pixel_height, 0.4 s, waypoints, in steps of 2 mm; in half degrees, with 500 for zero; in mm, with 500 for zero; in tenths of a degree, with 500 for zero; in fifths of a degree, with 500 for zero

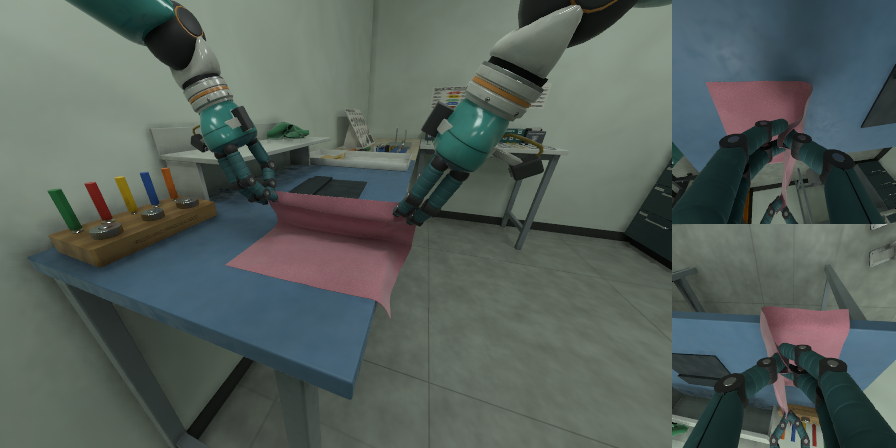R 104 123 298, -34 89 30, -34 18 -92, 0, tips 0 -5 146, 12 2 147, -12 0 147. L -121 124 379, 38 92 4, 34 -18 92, 0, tips 0 6 146, 12 -4 147, -12 -2 147. Base. Head 0 26. Camera 1067, 0 43 90, 100 0 0

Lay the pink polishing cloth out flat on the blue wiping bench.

R400239457505500498500t500516491i500487494m500488493 L255214458505500498500t500483491i500514493m500513493 B500500500
